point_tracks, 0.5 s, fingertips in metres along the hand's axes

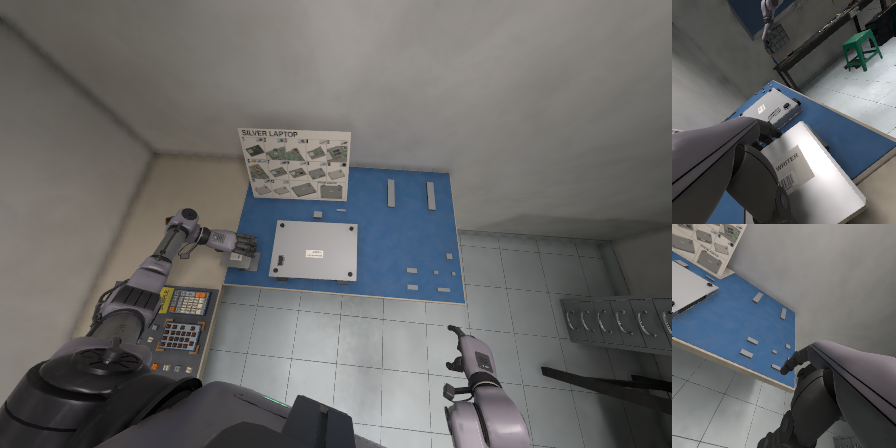R 336 354 647, 0 36 93, 32 -88 34, 56, tips 15 -2 124, 25 95 126, 5 44 74, -11 40 66, -27 38 60. L -394 113 906, 16 38 91, -98 -6 20, 96, tips 16 22 118, 27 -116 118, 5 -116 120, -17 -116 116, -42 -113 95. Base. Head 19 69. Camera 1710, 0 -36 -93
0: (475.3, 353.0, 0.536)
1: (449.2, 360.0, 0.634)
2: (453.0, 331.8, 0.660)
3 thumb: (0.015, -0.002, 0.124)
4 index: (0.025, 0.095, 0.126)
5 middle: (0.005, 0.044, 0.074)
6 ring: (-0.011, 0.040, 0.066)
7 little: (-0.027, 0.038, 0.060)
10: (218.6, 242.0, 0.796)
11: (224.8, 249.6, 0.917)
12: (250.4, 252.2, 0.894)
13 thumb: (0.016, 0.022, 0.118)
14 index: (0.027, -0.116, 0.118)
15 middle: (0.005, -0.116, 0.120)
16 ring: (-0.017, -0.116, 0.116)
17 little: (-0.042, -0.113, 0.095)
base: (0.000, 0.000, 0.000)
head: (0.329, 1.199)

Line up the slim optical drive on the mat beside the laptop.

0: (475.3, 353.0, 0.536)
1: (449.1, 360.0, 0.634)
2: (453.0, 331.8, 0.661)
3 thumb: (0.015, -0.001, 0.125)
5 middle: (0.005, 0.043, 0.074)
7 little: (-0.027, 0.038, 0.059)
10: (218.6, 239.8, 0.774)
11: (222.9, 247.3, 0.894)
12: (249.6, 251.5, 0.875)
13 thumb: (0.016, -0.012, 0.126)
14 index: (0.027, -0.096, 0.124)
15 middle: (0.005, -0.104, 0.122)
16 ring: (-0.018, -0.109, 0.118)
17 little: (-0.043, -0.116, 0.092)
